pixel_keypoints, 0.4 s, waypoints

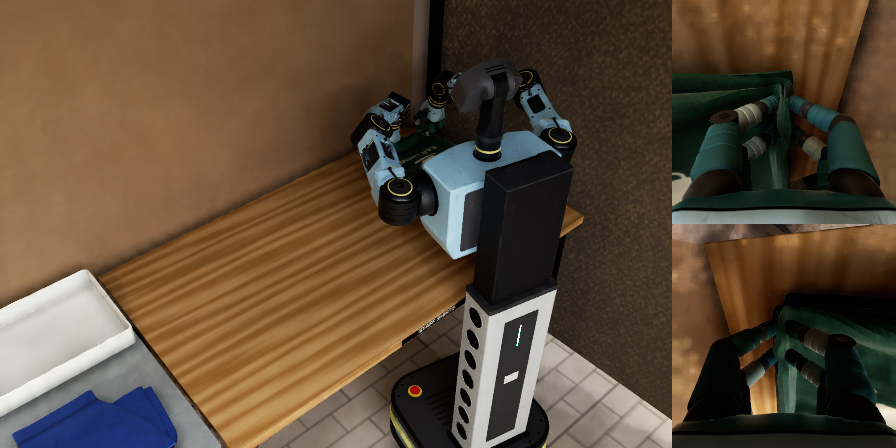R 313 -327 2390, -16 57 80, 60 70 -38, 2, tips 18 -12 129, 19 6 127, -19 7 127, -19 -12 130. L 153 -241 2297, -16 57 80, -61 -70 38, 4, tips 19 10 128, 19 -10 129, -19 -8 128, -19 11 129. Base. Camera 1364, -4 -77 -64

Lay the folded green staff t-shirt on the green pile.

R595327506586361504588364506t500523487i500470479m500470479r500535475 L551359505542393504545397506t500478487i500533477m500531477r500466476 B500500500
